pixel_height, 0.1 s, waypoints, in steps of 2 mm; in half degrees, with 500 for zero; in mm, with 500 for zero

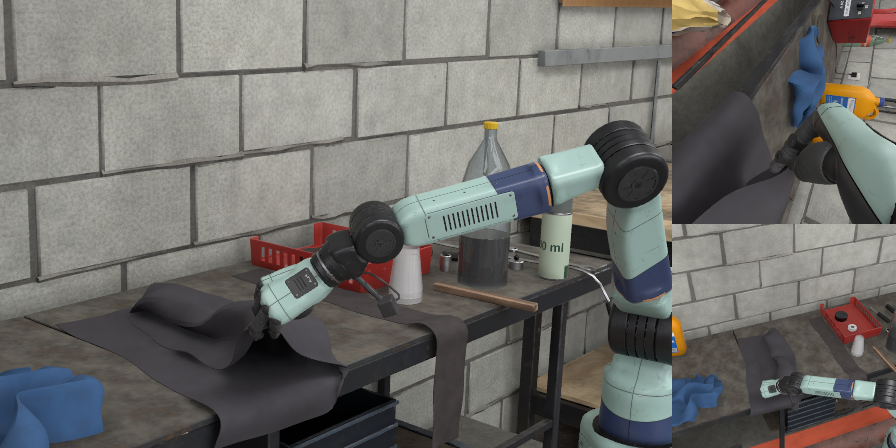R -92 513 1505, -41 72 56, -72 12 -68, 0, tips -2 53 119, 20 36 120, 8 55 128, -10 43 56, -22 42 51. Camera 1524, 1 22 98, 100 -2 0

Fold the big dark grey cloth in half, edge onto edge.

R259350494503500498500t521530484i498494496m496475485r500500500l501500500
